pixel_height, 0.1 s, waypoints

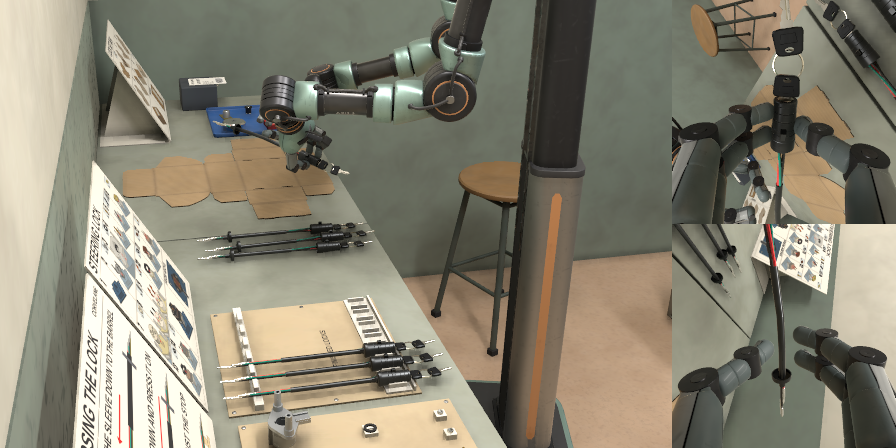R -149 606 1881, -53 21 -82, -1 -97 -24, 16, tips 0 -17 145, 12 16 147, -12 16 147. L -54 638 1768, 22 73 65, -51 66 -56, 15, tips 0 16 145, 12 -16 146, -12 -16 147. Base. Camera 804, 0 41 91, 100 -1 0

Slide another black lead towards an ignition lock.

R264127197t500500500i500500500m500500500 L308157165499499500486t500479491i500518493m500518493 B500500500
